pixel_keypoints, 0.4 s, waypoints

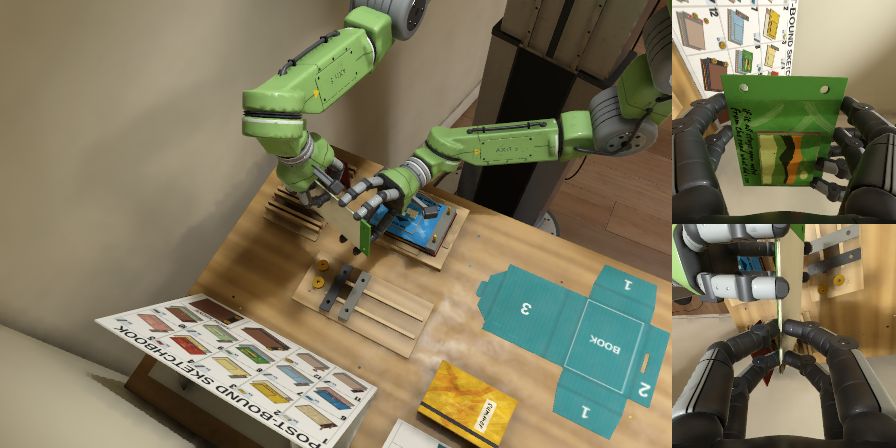R -27 -64 905, 22 32 92, -68 73 -9, 0, tips 19 -7 145, 18 6 145, -18 5 145, -18 -7 146. L 30 4 920, -73 60 -34, -2 -51 -86, 107, tips 18 61 147, 18 -62 147, -18 -62 147, -18 61 146. Base. Camera 1014, -9 -45 -89

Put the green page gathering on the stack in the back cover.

R465401500489436500479453499t500508495i500488494m500489494r500513492 L561444500516478510515523492t500482502i500529501m500529501r500470501 B500500500
